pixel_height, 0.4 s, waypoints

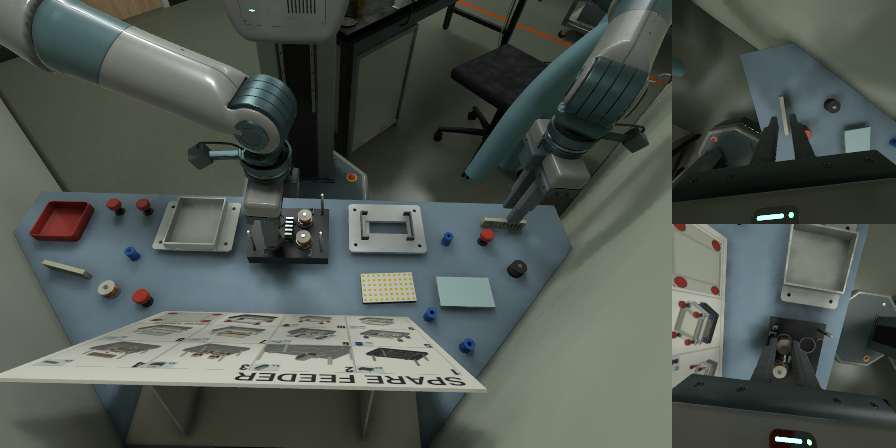R -103 517 331, -8 100 1, 1 -1 100, 26. L 356 518 389, 0 100 0, -6 0 -100, 22. Base. Camera 578, 2 83 56, 100 -2 0

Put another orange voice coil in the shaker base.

R272232057500500500474 L512209059500499499500 B500500500
